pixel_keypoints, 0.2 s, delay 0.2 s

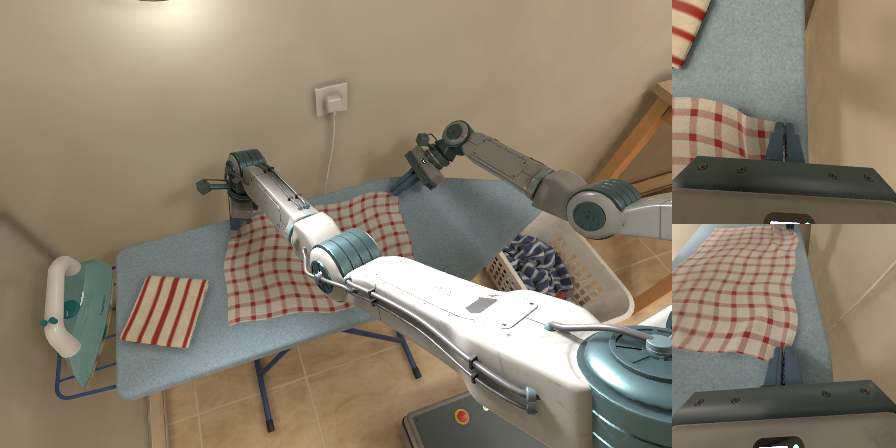R 162 -92 1059, -71 59 39, -34 -77 55, 2. L -260 0 1007, -32 60 73, -21 -80 56, 2. Camera 1714, -2 -57 -82

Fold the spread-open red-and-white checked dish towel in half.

R616383508582431507577420511 L427429506421472508422479513
